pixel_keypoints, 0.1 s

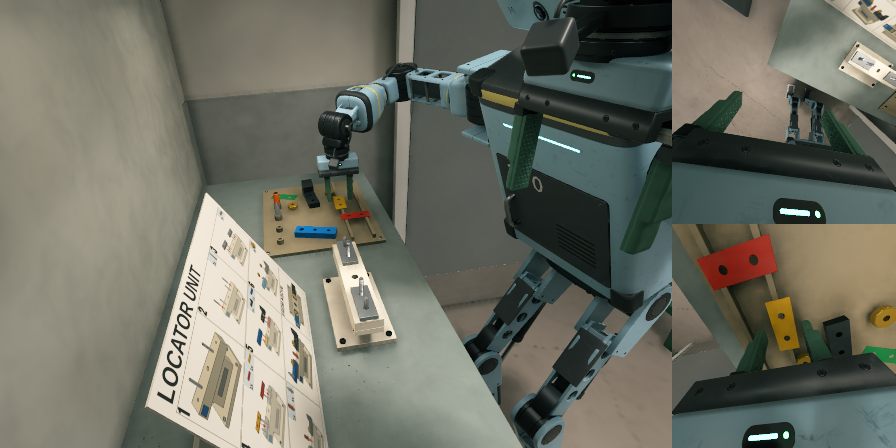R 10 -81 1136, 5 85 52, -99 12 -9, 48. L 203 -19 338, 6 86 51, -36 -46 81, 110. Base. Camera 1407, -5 -86 -51

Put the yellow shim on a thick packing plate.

R500401501 B500500500
